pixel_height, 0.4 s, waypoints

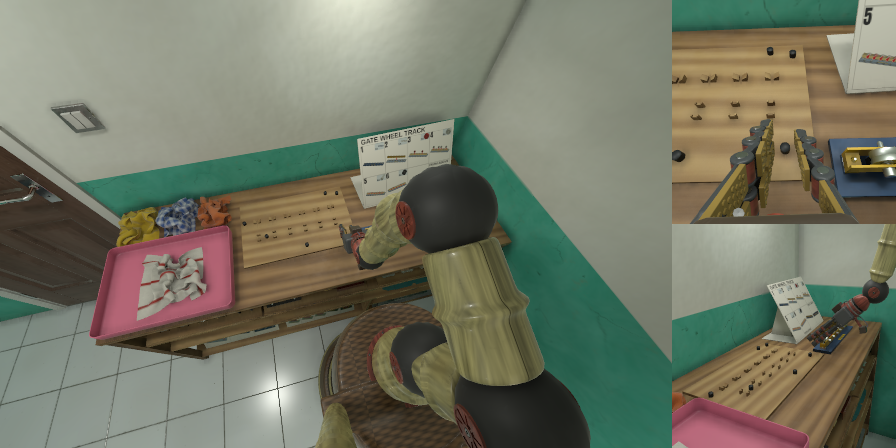R 44 842 488, -19 69 69, 96 0 27, 23. Base. Camera 931, 0 85 52, 100 0 0

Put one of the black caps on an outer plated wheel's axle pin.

R344230063511499504500 B500500500
